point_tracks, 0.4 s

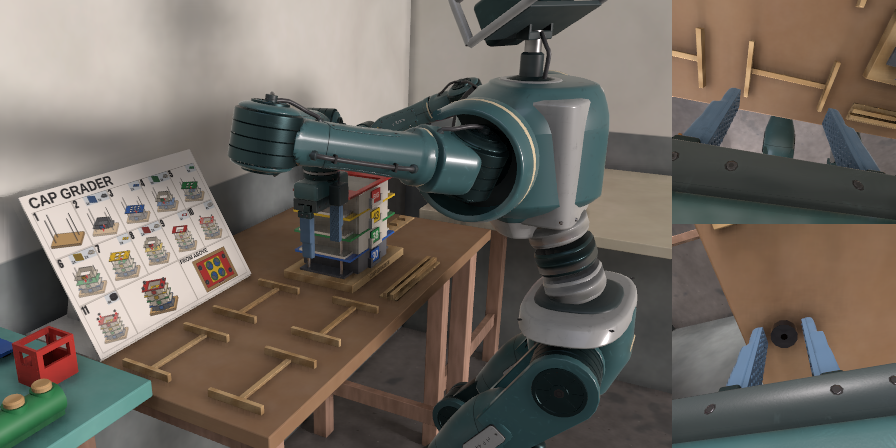R 83 -44 1882, 1 95 32, -50 28 -82, 36. L -24 33 1213, 1 95 32, 50 -28 82, 84. Base. Camera 584, 0 -95 -32
0: (365.3, 164.9, 1.844)
1: (369.7, 204.6, 1.905)
2: (360.4, 209.9, 1.859)
10: (320.6, 176.2, 1.174)
11: (336.1, 232.9, 1.255)
12: (306.1, 250.6, 1.170)
base: (0.000, 0.000, 0.000)

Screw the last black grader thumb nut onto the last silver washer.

0: (365.4, 166.2, 1.845)
1: (368.0, 206.6, 1.899)
2: (361.6, 210.3, 1.867)
10: (320.6, 176.4, 1.175)
11: (336.1, 233.1, 1.256)
12: (306.1, 250.8, 1.171)
